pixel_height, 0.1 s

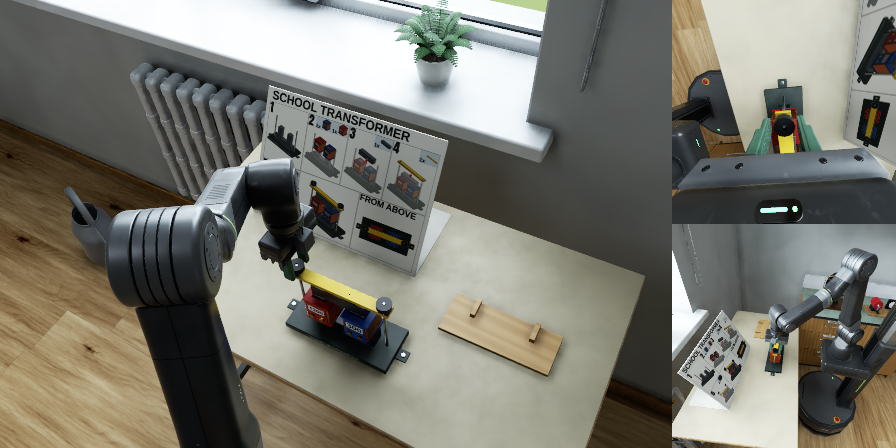R -167 944 687, 1 100 0, 52 -1 86, 36. Base. Camera 1110, -8 77 64, 100 10 0

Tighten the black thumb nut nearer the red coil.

R296264166500446500500
